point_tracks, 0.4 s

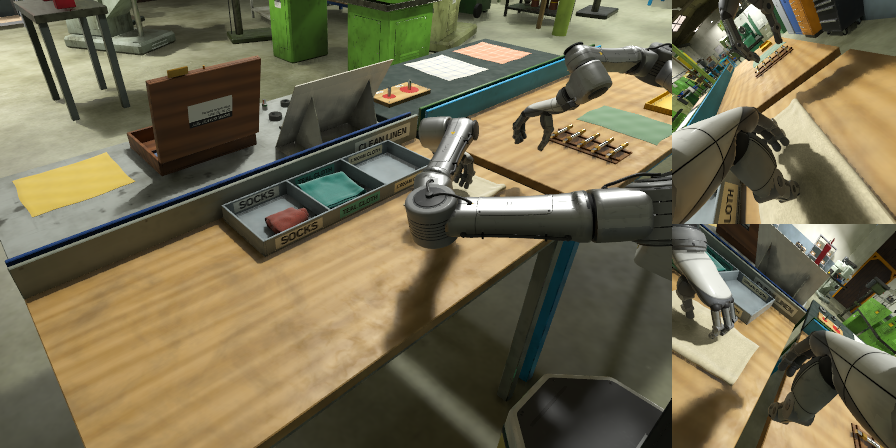R 562 -237 1381, 0 81 59, -66 -44 61, 50, tips 13 18 134, 25 84 135, 7 84 136, -11 85 132. L 351 -105 1384, 3 81 59, -75 41 -53, 55, tips 13 -15 134, 25 -86 135, 6 -87 136, -12 -87 131. Base. Camera 755, -1 -82 -58
0: (539.2, 101.8, 1.310)
1: (540.0, 145.5, 1.360)
2: (518.1, 137.4, 1.402)
3: (0.013, 0.018, 0.134)
4: (0.025, 0.084, 0.135)
5: (0.007, 0.084, 0.136)
6: (-0.011, 0.085, 0.132)
10: (461.2, 149.5, 1.314)
11: (447.9, 191.5, 1.364)
12: (463.7, 182.0, 1.404)
13: (0.013, -0.015, 0.134)
14: (0.025, -0.086, 0.135)
15: (0.006, -0.087, 0.136)
16: (-0.012, -0.087, 0.131)
base: (0.000, 0.000, 0.000)

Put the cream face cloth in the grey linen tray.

0: (539.2, 101.8, 1.310)
1: (539.9, 145.5, 1.360)
2: (518.0, 137.4, 1.402)
3: (0.013, 0.017, 0.134)
5: (0.007, 0.083, 0.136)
10: (460.7, 152.5, 1.319)
11: (447.5, 194.2, 1.370)
12: (463.2, 184.7, 1.410)
14: (0.025, -0.086, 0.136)
